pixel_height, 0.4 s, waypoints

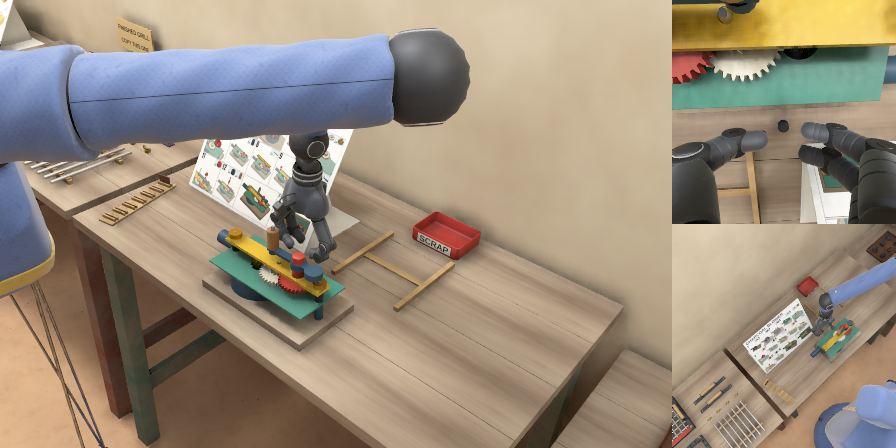R -37 837 1136, -3 100 3, -68 -4 73, 36, tips 0 -30 159, 15 29 160, -15 29 160. Base. Camera 889, 2 56 83, 100 -4 0

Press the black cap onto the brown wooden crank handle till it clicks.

R303250049500500500499t500502499i500499500m500501500 B500500500
